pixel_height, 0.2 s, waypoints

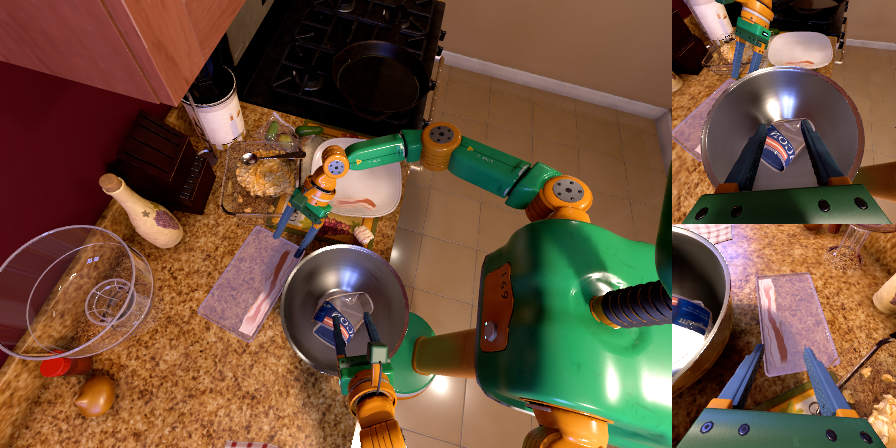R -53 689 249, -41 77 -49, -76 1 65, 58. L 83 613 68, -8 67 74, 99 -1 11, 49. Camera 757, 8 91 40, 100 -8 0

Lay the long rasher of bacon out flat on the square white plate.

R287242068 L353330163500500500501
